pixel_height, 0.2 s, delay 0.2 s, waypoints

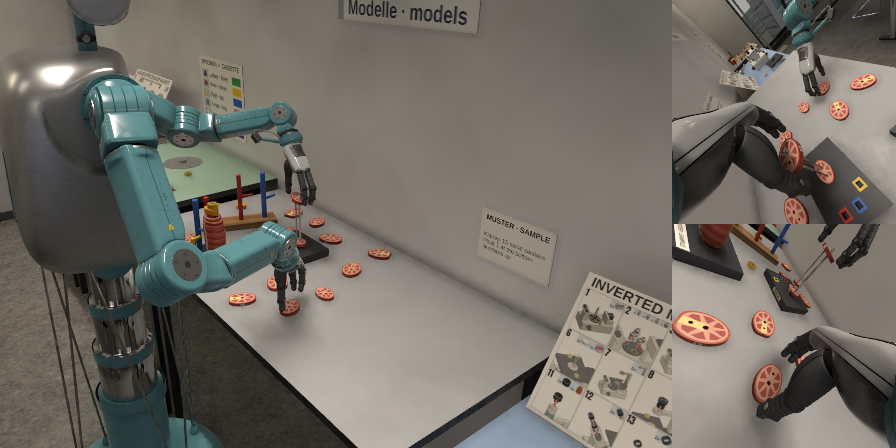R -108 713 1175, 0 100 0, 28 0 96, 80, tips 15 -1 125, 22 94 126, 4 94 126. L -103 567 1463, -2 100 0, -55 -1 83, 82, tips 15 2 124, 21 -95 125, 4 -96 126. Base. Camera 750, 0 41 91, 100 0 0

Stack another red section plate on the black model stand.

R289294038500500500499t500501500i500500500m500500500 L298195180506515515492t500495500i500505500m500503500 B500500500
